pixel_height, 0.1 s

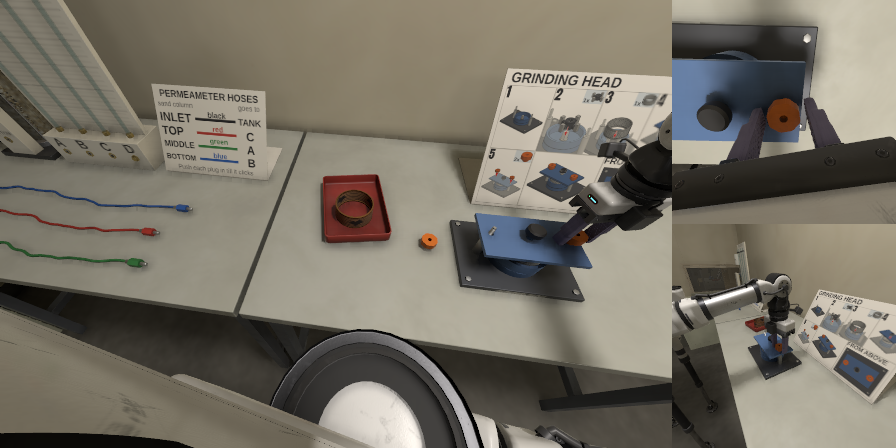R 448 393 280, -1 100 0, 99 0 11, 46. Base. Camera 490, 0 78 62, 100 0 0

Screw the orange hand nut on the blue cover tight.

R574235097500442499500 B500500500
